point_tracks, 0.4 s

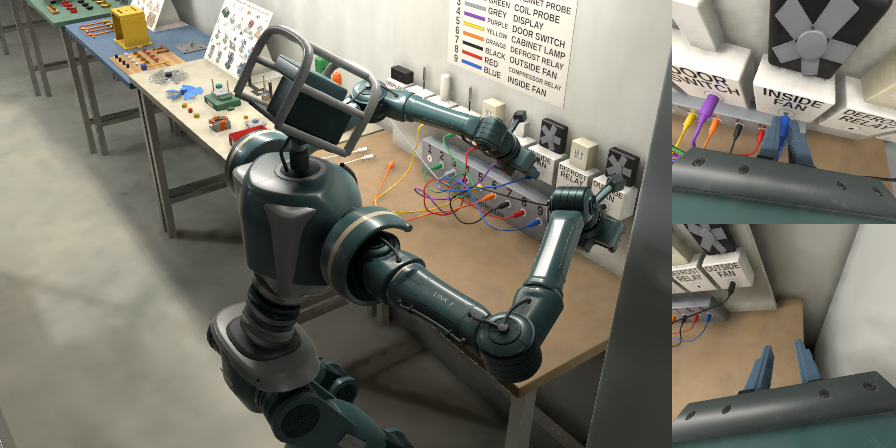R 515 35 1379, 54 33 78, 69 35 -63, 30. L 473 -125 1729, 63 36 69, 55 42 -72, 12. Base. Camera 1021, -4 -85 -53
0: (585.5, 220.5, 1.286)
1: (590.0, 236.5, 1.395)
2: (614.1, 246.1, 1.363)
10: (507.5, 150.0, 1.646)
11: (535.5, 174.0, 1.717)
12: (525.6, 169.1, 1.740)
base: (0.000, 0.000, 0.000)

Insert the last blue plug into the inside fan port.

0: (585.5, 220.4, 1.286)
1: (590.0, 236.5, 1.395)
2: (614.1, 246.1, 1.364)
10: (511.3, 148.6, 1.652)
11: (537.3, 171.5, 1.727)
12: (531.0, 168.4, 1.742)
